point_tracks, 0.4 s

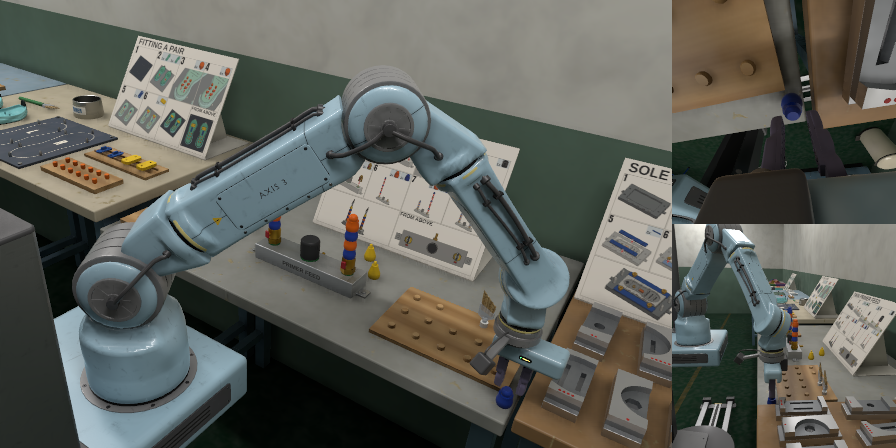R 265 244 885, -7 88 47, 83 31 -45, 23. Base. Camera 662, 7 -88 -47
0: (519.9, 317.0, 0.828)
1: (489.5, 371.7, 0.894)
2: (516.0, 383.7, 0.875)
base: (0.000, 0.000, 0.000)

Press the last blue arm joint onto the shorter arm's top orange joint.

0: (517.4, 323.0, 0.834)
1: (487.5, 376.8, 0.901)
2: (513.7, 388.8, 0.881)
